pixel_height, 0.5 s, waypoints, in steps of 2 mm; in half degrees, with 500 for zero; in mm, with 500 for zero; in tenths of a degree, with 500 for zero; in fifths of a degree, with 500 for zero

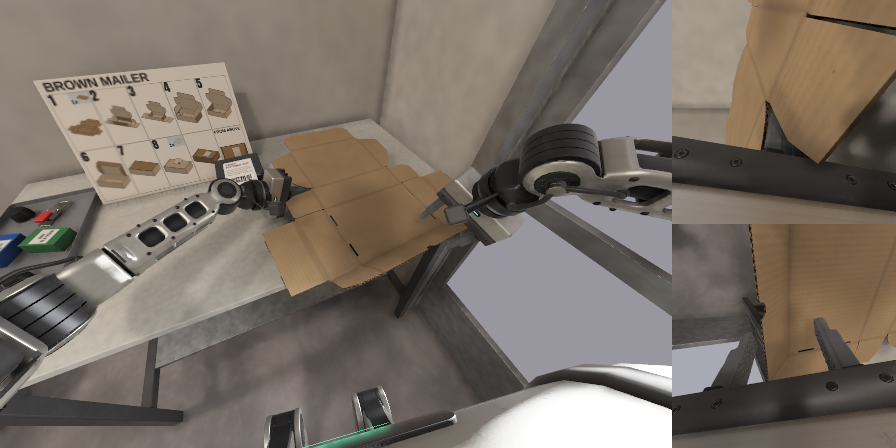R 203 329 287, -19 92 34, -62 -38 68, 64. L -72 384 460, 77 37 52, -31 93 -21, 0. Base. Head -12 48. Camera 1277, 0 74 67, 100 0 0

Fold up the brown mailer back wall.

R429223474511470488506 L308191447 B500500500
